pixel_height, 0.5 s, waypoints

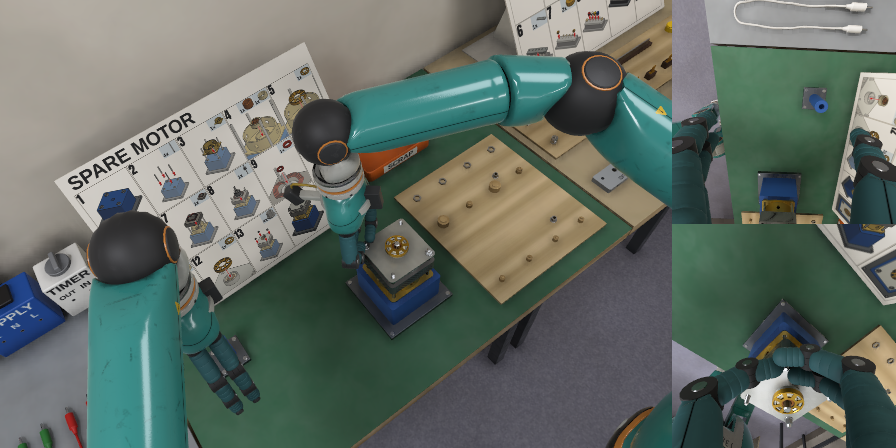R -34 652 403, 10 99 -2, 18 0 98, 0, tips 0 -9 130, 12 -1 127, -12 10 132. L -217 607 237, 0 100 0, -57 0 82, 126, tips 0 76 146, 12 -74 147, -12 -74 147. Base. Camera 778, -9 82 56, 99 11 0

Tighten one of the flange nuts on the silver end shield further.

R360244126500500500506t500496500i500510503m500502499 L214349172500500500499t500500500i500500500m500500500 B500500500
